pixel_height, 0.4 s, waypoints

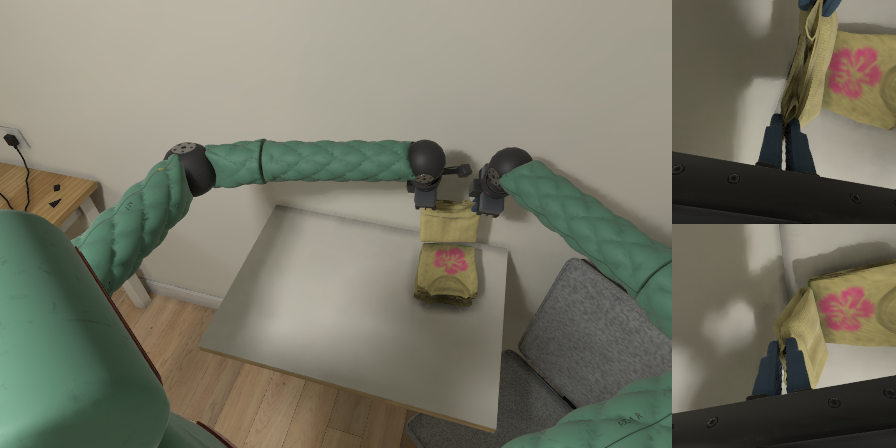R 314 794 794, -7 90 42, -17 40 -90, 7. L 200 795 817, 20 91 37, -16 40 -90, 6. Base. Camera 1017, -3 73 68, 100 4 0

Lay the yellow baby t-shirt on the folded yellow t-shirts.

R481203219502500499497 L433198218503501499494 B500500500
